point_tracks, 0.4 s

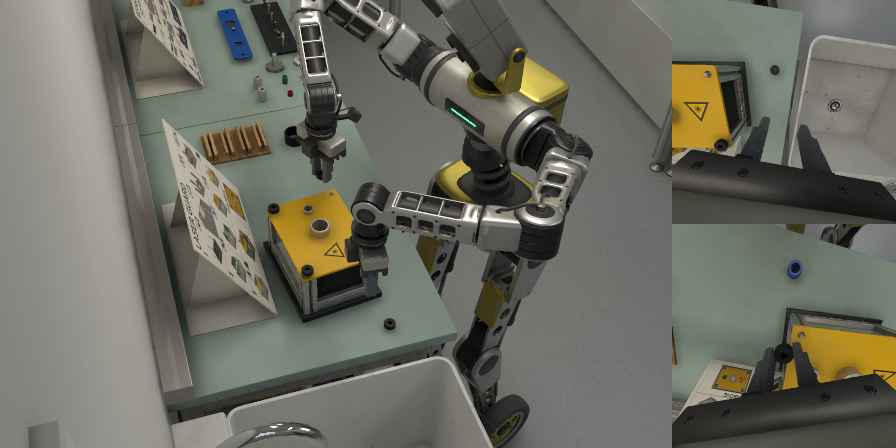R -32 -115 1923, 0 70 72, 69 52 -50, 25. L 63 111 1657, 0 70 71, 19 70 -69, 40. Base. Camera 1475, 0 -70 -72
0: (320.1, 130.9, 1.837)
1: (314.0, 167.2, 1.934)
2: (327.5, 176.9, 1.912)
10: (368.9, 237.4, 1.572)
11: (370.5, 291.4, 1.637)
12: (364.0, 268.6, 1.678)
base: (0.000, 0.000, 0.000)

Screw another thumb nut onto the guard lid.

0: (329.5, 141.0, 1.832)
1: (326.9, 179.6, 1.923)
2: (333.6, 184.1, 1.912)
10: (368.8, 237.2, 1.572)
11: (370.4, 291.2, 1.637)
12: (363.9, 268.4, 1.678)
